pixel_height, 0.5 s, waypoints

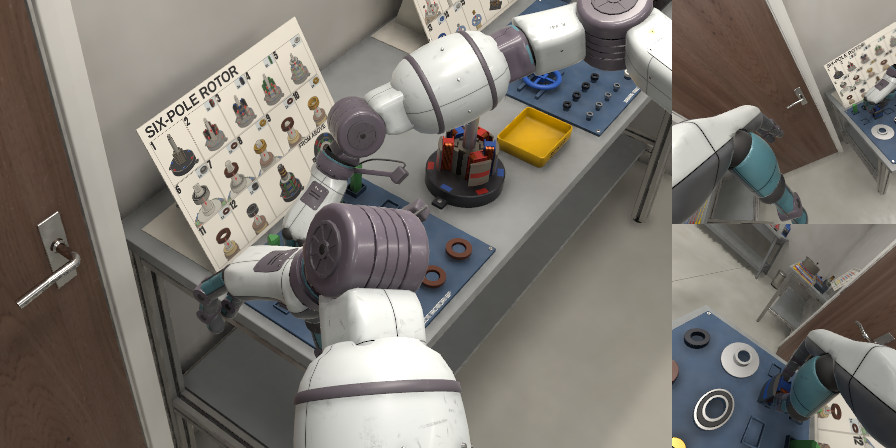R -44 1176 1062, -9 99 8, -65 0 -76, 9, tips 21 38 153, 24 79 155, 9 54 83. L -61 805 613, 0 100 0, 86 0 -51, 119, tips 21 14 152, 30 -130 154, 6 -130 154. Camera 1242, 0 72 70, 100 0 0

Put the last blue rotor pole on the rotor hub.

R307238114500501500491t503521493i503478493m500501496 L277336437
